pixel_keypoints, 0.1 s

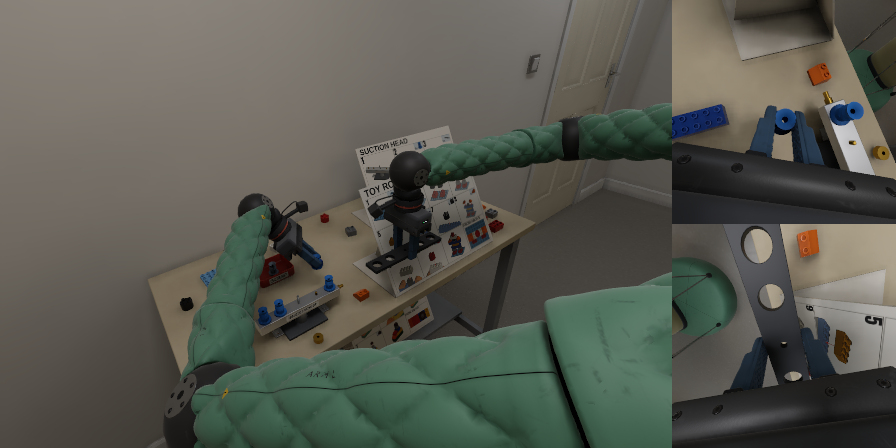R 172 63 869, 6 85 52, -57 -40 72, 39. L -54 95 943, 67 61 43, 9 51 -86, 19. Base. Camera 660, -6 -85 -52

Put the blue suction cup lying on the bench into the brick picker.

R570473500570539516564534484 L446511497479554506479547489 B500500500
